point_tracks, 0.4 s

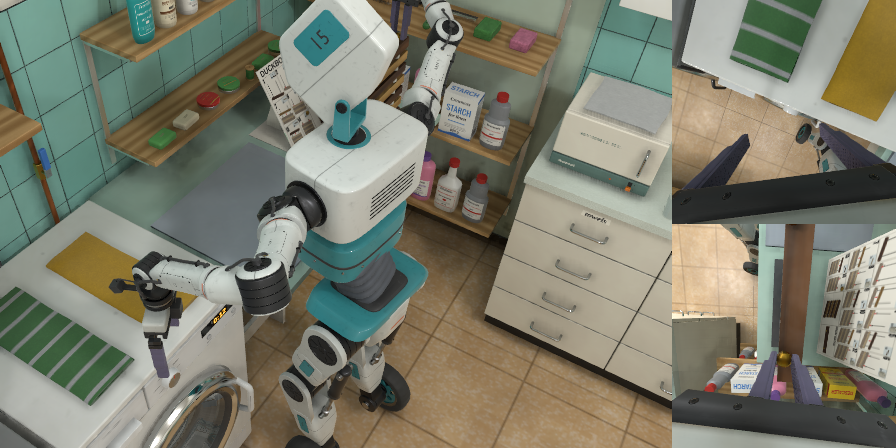R 198 -602 2169, -4 71 71, -81 -44 39, 26. L -378 277 1550, -5 71 70, -1 -70 71, 128. Base. Camera 2254, 5 -71 -71
0: (402.0, -3.2, 2.084)
1: (403.9, 34.9, 2.160)
2: (391.7, 30.0, 2.178)
10: (160.4, 312.6, 1.466)
11: (172.8, 319.2, 1.603)
12: (161.8, 373.6, 1.498)
base: (0.000, 0.000, 0.000)

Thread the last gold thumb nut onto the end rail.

0: (402.3, -2.6, 2.088)
1: (400.7, 34.0, 2.169)
2: (395.3, 31.9, 2.176)
